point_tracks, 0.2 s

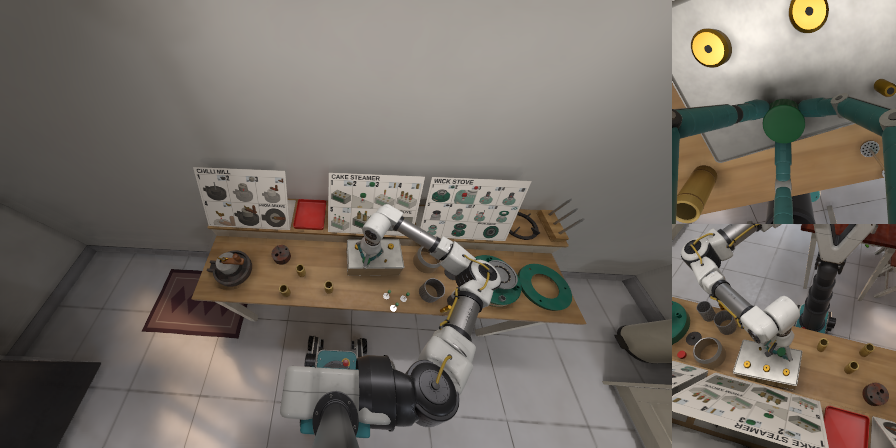R 141 167 1034, 0 53 85, 66 63 -40, 29, tips 0 -21 198, 18 10 198, -19 10 199. Base. Camera 1079, 0 -54 -84
0: (368.8, 248.0, 0.932)
1: (361.7, 255.6, 1.043)
2: (369.4, 263.1, 1.024)
3: (0.000, -0.021, 0.198)
4: (0.018, 0.010, 0.198)
5: (-0.019, 0.010, 0.199)
base: (0.000, 0.000, 0.000)

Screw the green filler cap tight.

0: (368.4, 248.0, 0.932)
1: (363.1, 256.4, 1.042)
2: (367.6, 262.3, 1.026)
3: (0.000, -0.005, 0.194)
4: (-0.006, 0.000, 0.188)
5: (0.005, -0.004, 0.189)
